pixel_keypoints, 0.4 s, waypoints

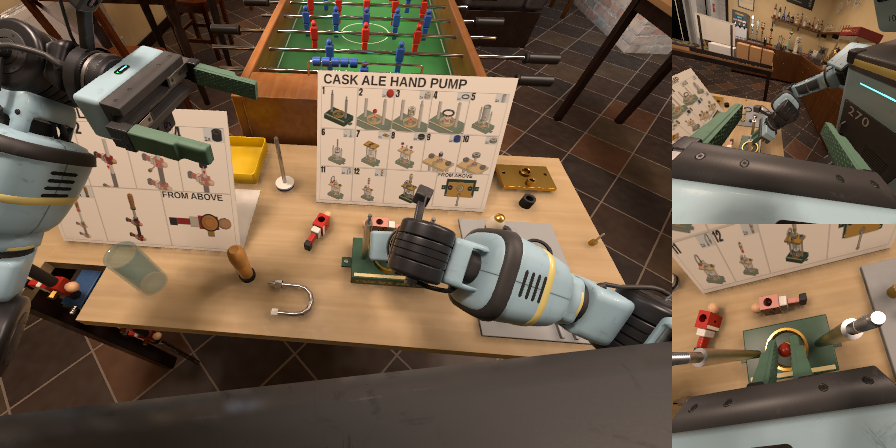R 115 41 587, 3 3 100, 100 5 -4, 18. L -120 -117 323, 97 26 -1, -22 78 -59, 110. Base. Camera 580, 0 -59 -81

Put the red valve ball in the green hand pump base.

R568534512549530509564530510 L285297498 B500500500
